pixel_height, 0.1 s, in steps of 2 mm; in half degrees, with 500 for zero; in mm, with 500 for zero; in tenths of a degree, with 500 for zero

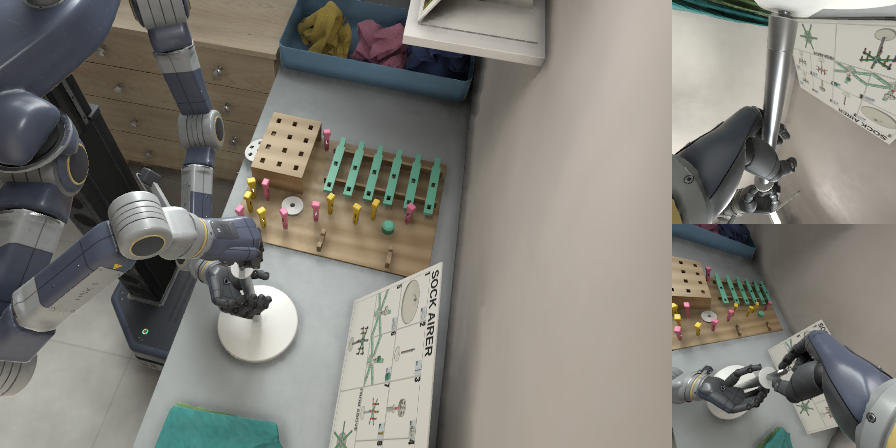R -140 777 397, -1 100 0, 90 1 44, 7, tips 16 30 124, 16 60 126, 7 44 74, -10 41 65, -22 40 59. L -112 913 398, 75 -66 -6, -6 -15 99, 29, tips 15 -25 124, 21 -69 125, 4 -69 125, -13 -69 122, -27 -72 109. Base. Camera 1893, 3 86 51, 100 -3 0

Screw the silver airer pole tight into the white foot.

R238255558500500500499t490502500i509499500m500500500r500500500l500500500 L263287490500500500501t500500500i500500500m500500500r500500500l500500500 B500500500
